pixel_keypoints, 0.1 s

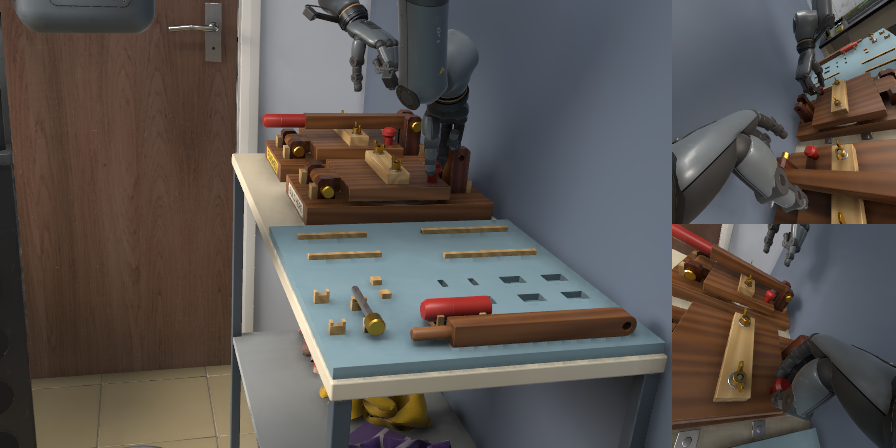R 166 -103 1324, -9 93 36, 28 -32 90, 18, tips 17 28 123, 25 61 124, 6 63 124, -14 43 56. L 83 -288 1581, 9 97 20, -73 -7 68, 56, tips 17 3 124, 28 -95 125, 6 -44 75, -13 -41 66. Base. Camera 1246, 6 -94 -34

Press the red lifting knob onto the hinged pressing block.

R604302501594407506596402496t504535486i499482494m500484494r500500500 L534200500524291501554288499t501499500i500499500m500500500r500500500 B500500500
